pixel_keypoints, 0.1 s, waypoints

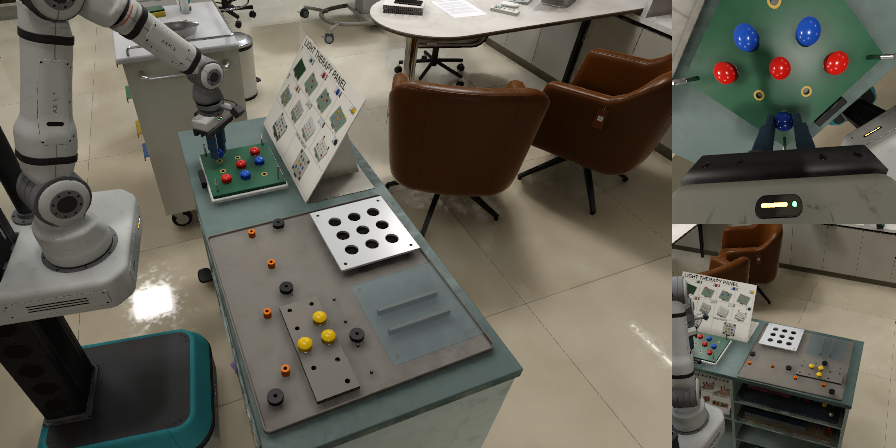R -318 -196 1304, -2 75 66, -40 60 -69, 25. Base. Camera 781, 1 -75 -66

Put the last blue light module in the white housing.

R375339506384394500380400513 B500500500
